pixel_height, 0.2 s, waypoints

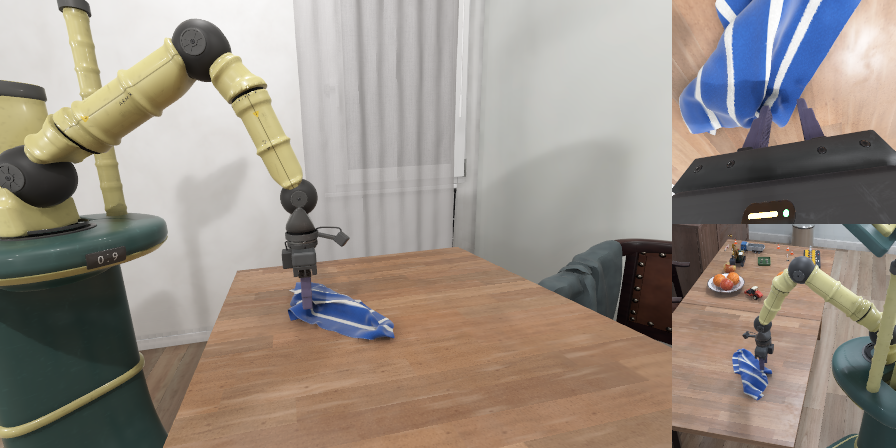R -79 292 611, 0 100 0, 14 0 -99, 36. Camera 339, -1 21 98, 100 5 0

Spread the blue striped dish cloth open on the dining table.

R305297047500483500505
